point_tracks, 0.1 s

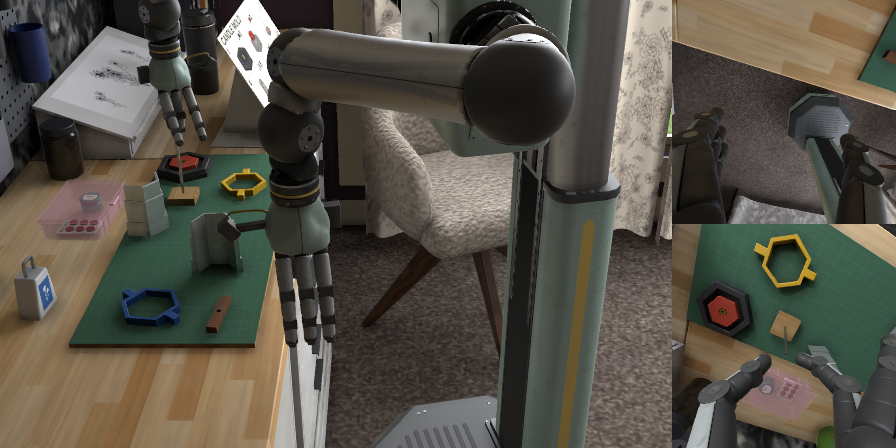R -321 -196 1746, 3 87 49, 46 42 -78, 27, tips 0 -24 145, 23 102 130, 0 21 147, -23 102 130. L -44 95 1119, 4 87 49, -17 -47 86, 126, tips 0 76 145, 23 -74 147, 0 -74 147, -23 -74 147. Base. Camera 841, -3 -87 -49
0: (166.3, 67.2, 1.687)
1: (170.3, 120.9, 1.764)
2: (177.6, 128.8, 1.727)
3: (0.000, -0.024, 0.145)
4: (0.023, 0.102, 0.130)
5: (0.000, 0.021, 0.147)
6: (-0.023, 0.102, 0.130)
10: (295.4, 215.0, 1.061)
11: (293.8, 267.6, 1.183)
12: (309.0, 330.4, 1.056)
13: (0.000, 0.076, 0.145)
14: (0.023, -0.074, 0.147)
15: (0.000, -0.074, 0.147)
16: (-0.023, -0.074, 0.147)
base: (0.000, 0.000, 0.000)

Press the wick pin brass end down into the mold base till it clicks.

0: (166.4, 68.4, 1.687)
1: (170.3, 122.2, 1.763)
2: (177.7, 129.9, 1.727)
3: (0.000, -0.023, 0.145)
4: (0.023, 0.103, 0.129)
5: (0.000, 0.020, 0.147)
6: (-0.023, 0.103, 0.129)
10: (295.7, 214.9, 1.061)
11: (293.9, 267.5, 1.183)
12: (309.2, 330.3, 1.056)
